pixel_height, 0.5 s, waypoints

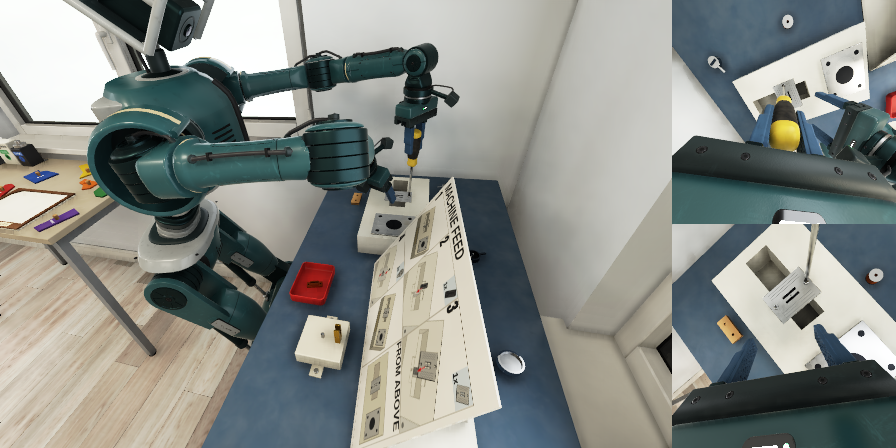R 89 478 739, 33 86 38, 75 0 -67, 80. L 183 357 770, 1 100 0, -76 0 -65, 29. Base. Camera 577, -4 62 79, 100 7 0

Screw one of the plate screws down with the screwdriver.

R378192099 L412147217501639501471 B500500500
